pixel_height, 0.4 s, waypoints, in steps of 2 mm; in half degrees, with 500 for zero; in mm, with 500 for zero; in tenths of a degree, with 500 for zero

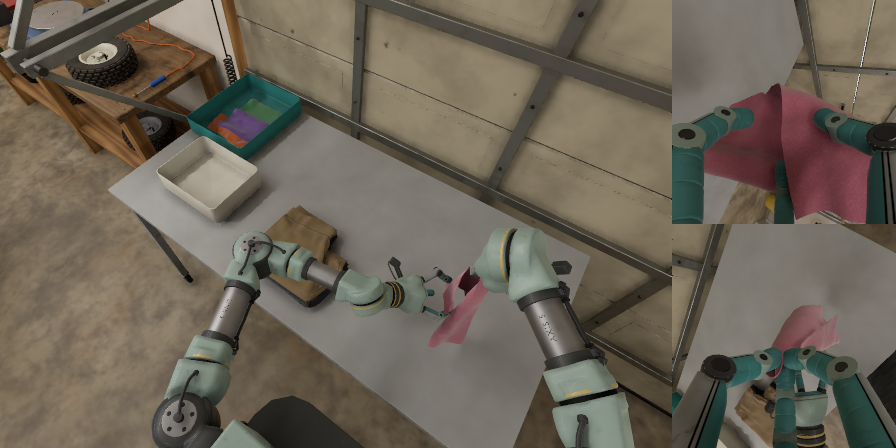R 318 689 345, 25 91 34, -53 42 -73, 0, tips 0 -9 145, 6 3 144, -5 4 144. L 263 894 390, 84 49 23, 28 -76 59, 62, tips 0 39 146, 34 -19 147, -34 -19 147. Base. Camera 1959, 0 83 56, 100 0 0

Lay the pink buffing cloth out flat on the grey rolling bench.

R494272635t500505497i493496496m506495496 L441290542500500500501t500500500i500500500m500500500 B500500500
